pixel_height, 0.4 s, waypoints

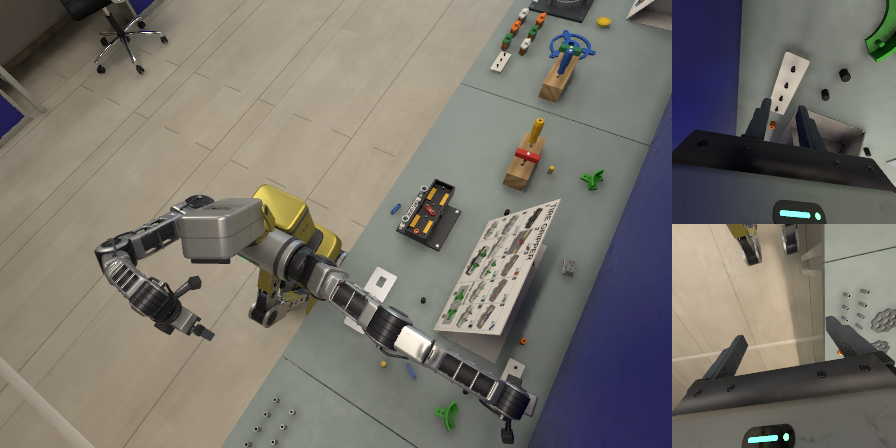R -504 1012 279, 0 100 0, 86 0 -51, 110. L 282 1202 129, 22 96 19, -89 11 44, 36. Base. Camera 1316, -12 88 47, 99 13 0

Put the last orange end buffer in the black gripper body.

R191323304 L522347052540498492500 B500500500
